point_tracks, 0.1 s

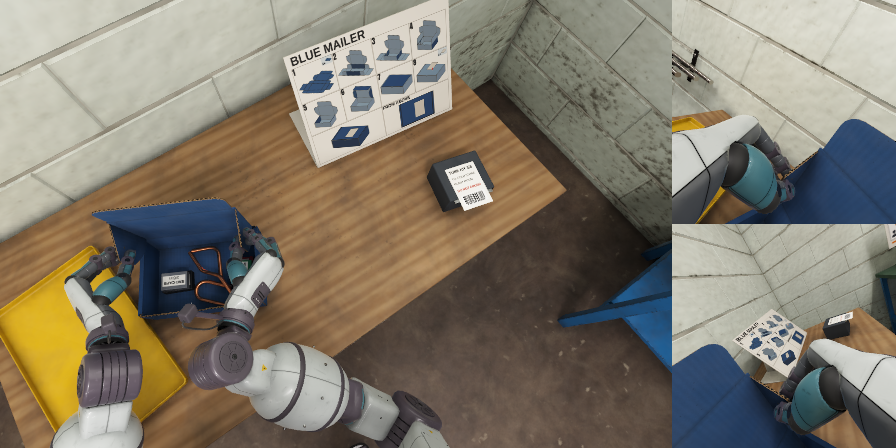R -188 33 825, -42 -56 71, 87 -47 15, 0, tips 22 50 153, 27 70 156, 6 67 154. L -431 65 815, 21 -64 74, 97 23 -7, 0, tips 23 -47 153, 30 -69 156, 6 -64 154. Base. Camera 978, 0 -33 -94
0: (259.9, 277.9, 0.740)
1: (238.3, 241.5, 0.824)
2: (247.2, 236.8, 0.827)
3: (0.022, 0.050, 0.153)
4: (0.027, 0.070, 0.156)
5: (0.006, 0.067, 0.154)
10: (81.5, 301.9, 0.727)
11: (126.0, 256.4, 0.815)
12: (116.8, 254.0, 0.816)
13: (0.023, -0.047, 0.153)
14: (0.030, -0.069, 0.156)
15: (0.006, -0.064, 0.154)
base: (0.000, 0.000, 0.000)

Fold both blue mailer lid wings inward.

0: (259.3, 280.4, 0.747)
1: (237.3, 245.5, 0.832)
2: (246.0, 240.7, 0.835)
3: (0.024, 0.072, 0.144)
4: (0.029, 0.044, 0.146)
5: (0.006, 0.062, 0.152)
10: (85.7, 303.4, 0.733)
11: (131.0, 259.2, 0.822)
12: (122.0, 256.6, 0.824)
13: (0.023, -0.071, 0.143)
14: (0.029, -0.046, 0.147)
15: (0.006, -0.059, 0.152)
